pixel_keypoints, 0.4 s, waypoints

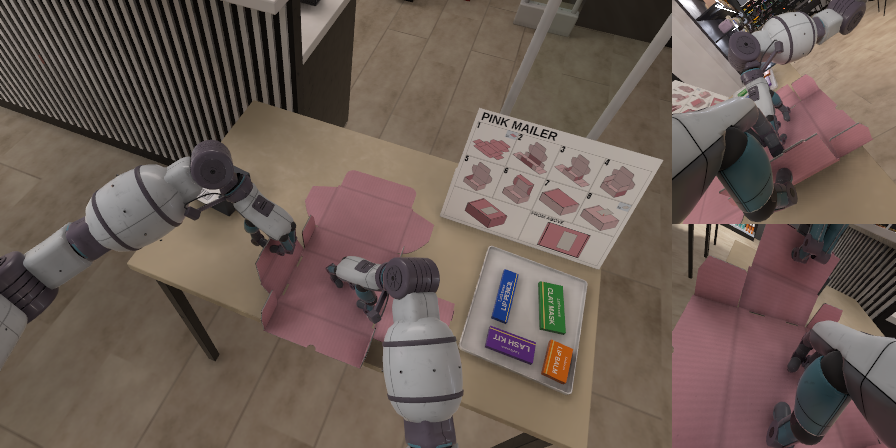R 35 173 1081, -8 58 81, -69 -62 38, 30, tips 23 23 133, 24 93 135, 9 54 93. L -134 59 1018, 4 58 81, -93 -27 24, 0, tips 25 -37 134, 30 -55 131, 9 -57 80. Base. Camera 993, 3 -56 -83

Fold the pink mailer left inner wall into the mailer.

R519572511521620508505596511t501497502i498506503m500500500 L456495477460540479468544479t502478488i502512491m500501499 B500500500
